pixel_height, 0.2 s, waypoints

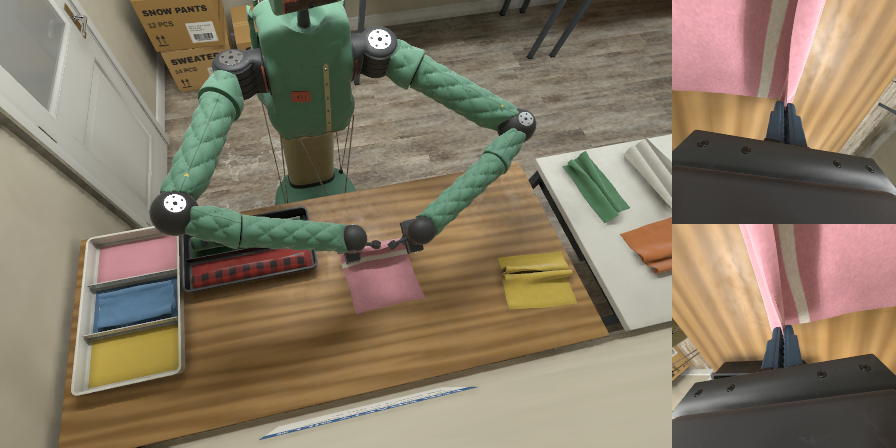R 50 1186 451, -4 98 17, 21 18 -96, 3. L 260 1186 497, -6 97 24, -22 -25 94, 4. Base. Camera 1272, 1 90 43, 100 -1 0

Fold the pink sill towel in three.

R348258071508500502497 L404247069512500503501 B500500500
